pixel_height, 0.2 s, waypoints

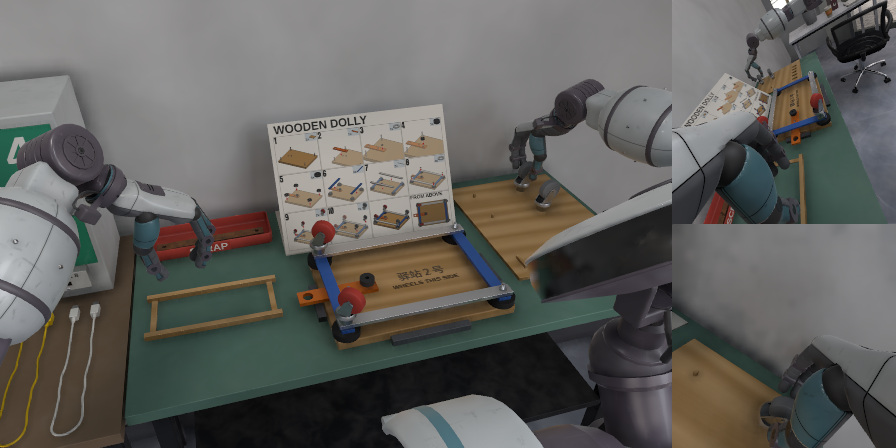R 480 697 1247, 0 100 0, -28 0 96, 45, tips 22 25 153, 30 91 155, 6 92 155. L -273 557 701, 0 100 0, -83 0 -56, 42, tips 21 -27 153, 29 -90 155, 5 -89 155. Base. Camera 771, -1 57 82, 100 3 0

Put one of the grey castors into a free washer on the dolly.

R525169067500499500501t500500500i500500500m500500500 L179262214500500500499t500500500i500500499m500500500 B500500500
